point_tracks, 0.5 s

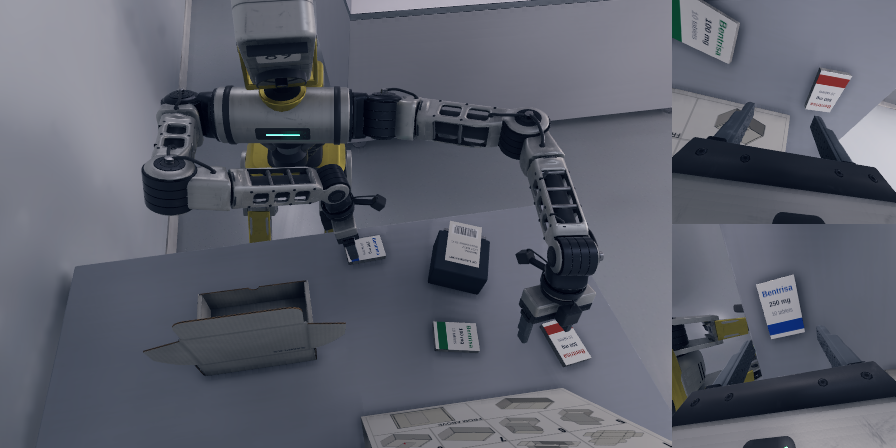R 31 32 972, 19 52 83, 20 81 -55, 87. L 407 206 805, 12 74 66, 97 -23 8, 79. Base. Camera 887, 1 -57 -82
0: (338.9, 208.3, 0.872)
1: (343.5, 218.2, 1.002)
2: (353.2, 255.8, 0.943)
10: (558.6, 289.9, 0.726)
11: (567.2, 322.7, 0.809)
12: (520.0, 335.2, 0.801)
base: (0.000, 0.000, 0.000)

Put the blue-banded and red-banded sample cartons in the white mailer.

0: (338.3, 208.7, 0.873)
1: (343.1, 218.7, 1.002)
2: (352.9, 256.2, 0.942)
10: (596.0, 285.9, 0.769)
11: (595.5, 315.9, 0.859)
12: (550.7, 328.7, 0.842)
